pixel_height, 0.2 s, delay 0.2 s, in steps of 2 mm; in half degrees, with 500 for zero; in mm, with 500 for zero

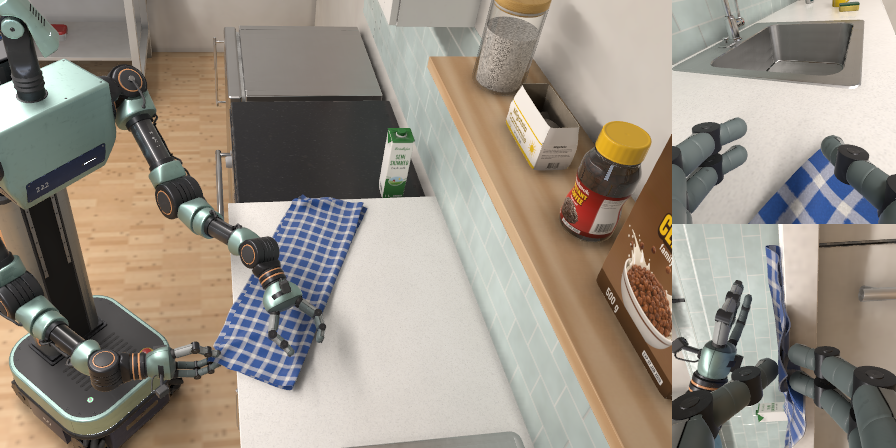R -167 1280 902, 98 2 22, -2 100 0, 7, tips 0 -13 145, 12 12 146, -12 11 146. L 36 1205 902, 49 37 -79, -87 15 -47, 56, tips 0 37 145, 12 -36 147, -12 -36 147. Camera 2194, 6 68 73, 100 -9 0

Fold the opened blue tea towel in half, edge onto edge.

R210357458500500500506t500497500i500503500m500503500 L303341494500500500501t500500500i500500500m500500500
